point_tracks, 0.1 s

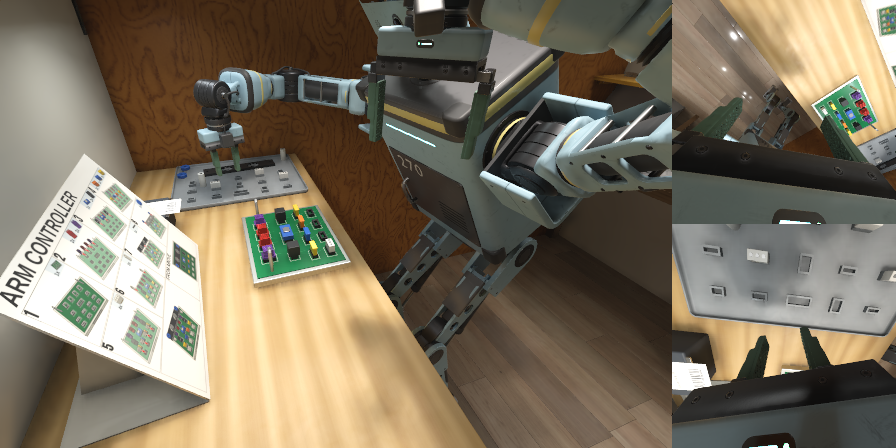R -317 -162 962, 1 84 55, 78 -35 52, 45. L 105 -108 413, 0 84 54, -85 -29 45, 110. Base. Camera 1293, 0 -84 -54
0: (218.8, 127.1, 0.896)
1: (216.5, 170.8, 0.945)
2: (237.5, 165.0, 0.979)
10: (433.6, 26.8, 0.348)
11: (372.0, 129.5, 0.442)
12: (471.6, 147.1, 0.384)
base: (0.000, 0.000, 0.000)

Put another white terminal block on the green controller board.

0: (209.7, 124.6, 0.927)
1: (207.4, 166.4, 0.979)
2: (229.0, 161.9, 1.007)
10: (433.4, 26.5, 0.348)
11: (371.8, 129.3, 0.442)
12: (471.4, 146.9, 0.384)
